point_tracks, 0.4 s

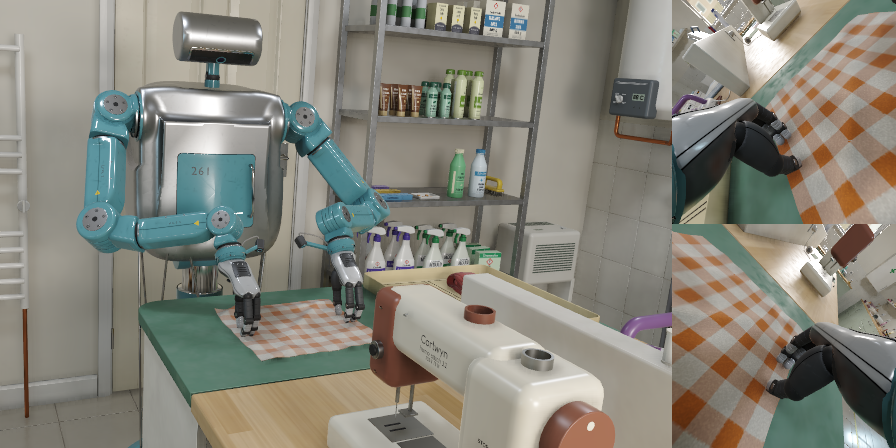R -192 214 1490, -8 97 21, 47 23 -85, 31, tips 15 24 125, 21 70 125, 4 69 125. L 18 202 1615, -8 97 21, -49 -22 84, 31, tips 15 -24 125, 21 -70 126, 4 -70 125. Base. Camera 1417, 7 -97 -21
0: (246.6, 270.1, 1.465)
1: (239.2, 320.8, 1.512)
2: (247.9, 329.3, 1.469)
3: (0.015, 0.024, 0.125)
4: (0.021, 0.070, 0.125)
5: (0.004, 0.069, 0.125)
10: (347.2, 261.2, 1.590)
11: (337.3, 308.3, 1.637)
12: (348.5, 315.7, 1.593)
13: (0.015, -0.024, 0.125)
14: (0.021, -0.070, 0.126)
15: (0.004, -0.070, 0.125)
base: (0.000, 0.000, 0.000)

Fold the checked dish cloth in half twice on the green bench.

0: (246.5, 272.0, 1.465)
1: (239.1, 322.6, 1.513)
2: (247.9, 331.2, 1.469)
3: (0.016, 0.024, 0.124)
5: (0.004, 0.070, 0.125)
10: (347.1, 262.9, 1.590)
11: (337.3, 310.1, 1.637)
12: (348.1, 317.3, 1.595)
13: (0.016, -0.026, 0.124)
14: (0.022, -0.070, 0.125)
15: (0.004, -0.068, 0.125)
